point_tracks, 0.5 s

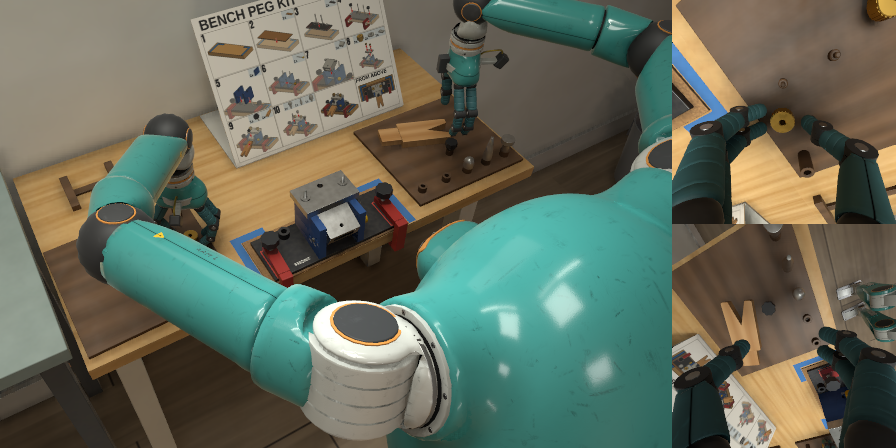R 226 -215 1246, -2 66 75, 17 75 -64, 76, tips 0 -47 146, 12 46 147, -12 46 147. L -268 19 1173, -3 66 75, -100 0 -4, 37, tips 0 28 145, 12 -27 146, -12 -27 146. Base. Camera 934, 3 -66 -75
0: (462.2, 59.4, 1.155)
1: (444.5, 96.6, 1.277)
2: (458.9, 128.1, 1.215)
3: (0.000, -0.047, 0.146)
4: (0.012, 0.046, 0.147)
5: (-0.012, 0.046, 0.147)
10: (178.2, 187.4, 1.083)
11: (172.4, 233.4, 1.172)
12: (204.1, 233.5, 1.174)
13: (0.000, 0.028, 0.145)
14: (0.012, -0.027, 0.146)
15: (-0.012, -0.027, 0.146)
base: (0.000, 0.000, 0.000)

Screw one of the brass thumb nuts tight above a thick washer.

0: (462.2, 59.4, 1.155)
1: (444.4, 96.6, 1.277)
2: (458.9, 128.2, 1.215)
10: (178.3, 187.5, 1.083)
11: (175.0, 233.4, 1.173)
12: (201.6, 233.5, 1.175)
13: (0.000, 0.023, 0.145)
14: (0.012, -0.021, 0.146)
15: (-0.012, -0.022, 0.146)
